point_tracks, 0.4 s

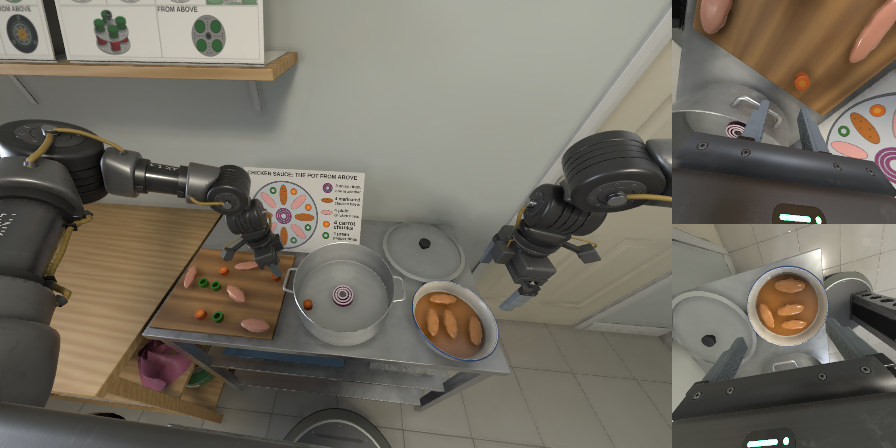R 358 126 501, 0 72 70, -12 69 -71, 110. L -175 126 665, 15 69 71, -30 -66 69, 41. Base. Camera 665, 0 -72 -70
0: (527.2, 244.6, 0.417)
1: (484.7, 256.3, 0.547)
2: (507.6, 307.4, 0.455)
10: (260.5, 239.7, 0.579)
11: (274.8, 257.5, 0.686)
12: (277.2, 273.6, 0.644)
base: (0.000, 0.000, 0.000)

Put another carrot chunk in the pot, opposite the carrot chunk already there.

0: (527.6, 244.7, 0.418)
1: (485.1, 256.4, 0.548)
2: (508.0, 307.5, 0.455)
10: (253.6, 245.7, 0.622)
11: (271.1, 260.2, 0.730)
12: (273.2, 275.5, 0.688)
